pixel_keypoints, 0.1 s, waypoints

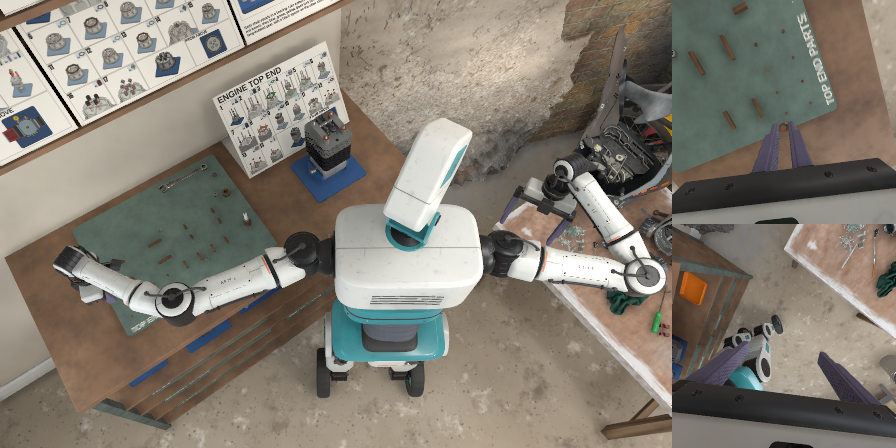R 545 15 1443, -12 60 79, 87 44 -20, 128. L -648 206 1452, -2 45 90, 35 84 -41, 17. Base. Camera 1465, 2 -45 -89

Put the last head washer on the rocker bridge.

R707467500664490500713524500 L265563476283591480282582475 B500500500
